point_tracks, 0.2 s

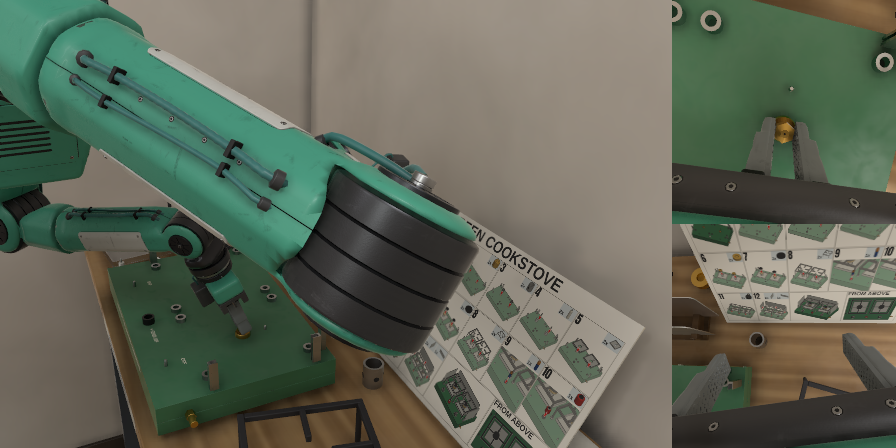R 67 70 897, 42 63 65, 59 36 -72, 110. L -166 172 1109, 28 79 55, 48 38 -79, 18. Base. Camera 717, 3 -91 -42
0: (348.3, 218.3, 0.818)
1: (354.1, 254.3, 0.943)
2: (413.9, 292.3, 0.850)
10: (213.6, 270.1, 1.043)
11: (244.2, 326.8, 1.094)
12: (236.4, 315.9, 1.124)
base: (0.000, 0.000, 0.000)

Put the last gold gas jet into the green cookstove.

0: (348.2, 218.2, 0.819)
1: (354.1, 254.3, 0.944)
2: (413.8, 292.2, 0.850)
10: (214.0, 270.5, 1.046)
11: (242.1, 324.8, 1.104)
12: (238.0, 318.9, 1.120)
